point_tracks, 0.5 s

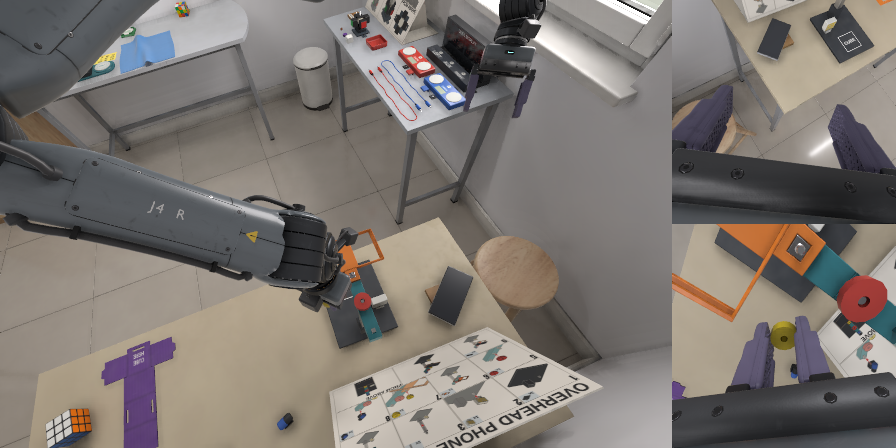R -16 150 602, 10 51 85, 89 33 -31, 24. L 350 -259 677, -17 95 26, -94 -23 25, 94. Base. Camera 818, -10 -51 -86
0: (317.6, 276.5, 0.500)
1: (317.3, 293.7, 0.609)
2: (336.6, 302.7, 0.596)
10: (507.5, 48.9, 0.646)
11: (464.1, 104.3, 0.692)
12: (518.4, 111.3, 0.663)
base: (0.000, 0.000, 0.000)

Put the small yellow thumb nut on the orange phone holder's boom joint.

0: (347.0, 238.5, 0.492)
1: (346.1, 266.0, 0.596)
2: (356.1, 267.5, 0.593)
10: (507.5, 48.9, 0.646)
11: (464.1, 104.2, 0.692)
12: (518.3, 111.2, 0.663)
